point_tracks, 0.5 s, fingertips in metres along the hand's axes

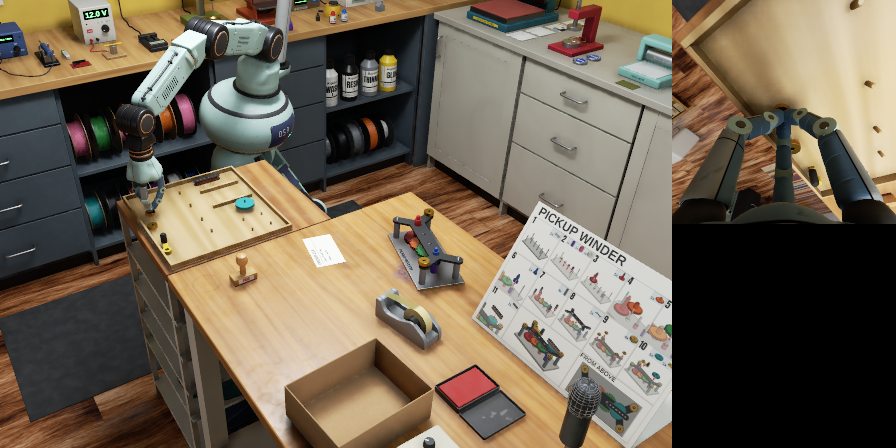R -505 -51 1826, -1 83 56, 89 26 -37, 0, tips 0 -7 147, 6 3 147, -6 3 147. Base. Camera 1824, 1 -83 -56
0: (142.6, 165.5, 1.759)
1: (146.5, 203.3, 1.830)
2: (152.3, 205.1, 1.822)
3 thumb: (0.000, -0.007, 0.147)
4 index: (0.006, 0.003, 0.147)
5 middle: (-0.006, 0.003, 0.147)
base: (0.000, 0.000, 0.000)

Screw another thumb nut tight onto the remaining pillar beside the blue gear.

0: (141.5, 164.4, 1.754)
1: (140.5, 200.8, 1.831)
2: (156.4, 205.7, 1.811)
3 thumb: (0.000, -0.026, 0.147)
4 index: (0.022, 0.013, 0.146)
5 middle: (-0.023, 0.013, 0.146)
